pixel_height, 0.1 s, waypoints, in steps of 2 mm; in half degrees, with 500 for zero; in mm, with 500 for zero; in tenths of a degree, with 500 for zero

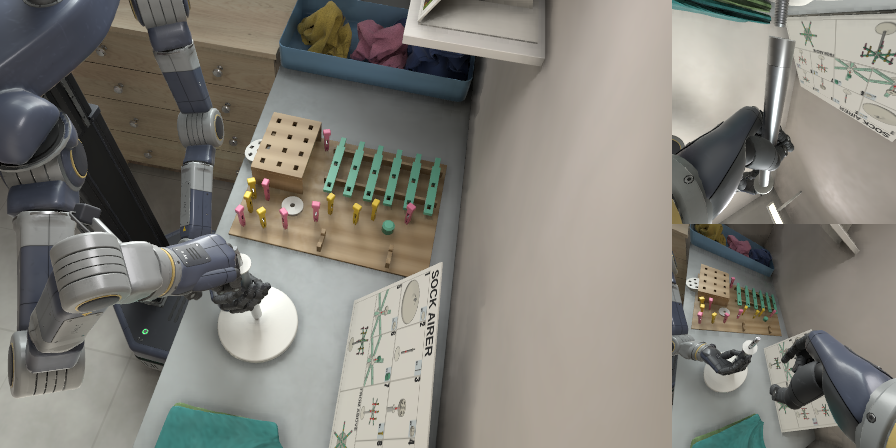R -160 691 311, 0 100 0, 76 0 65, 24, tips 15 20 124, 15 74 125, 6 43 74, -10 40 66, -21 39 60. L -112 906 399, 74 -67 -7, -6 -17 98, 0, tips 13 -51 120, 21 -46 123, 3 -52 125, -13 -54 121, -28 -57 109. Base. Camera 1893, 3 86 51, 100 -3 0

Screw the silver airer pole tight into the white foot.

R212281601500500500501t500500501i500500500m500500500r500500501l500500499 L262286493499500501501t505481490i498513493m501508496r501501500l501501499 B501500500
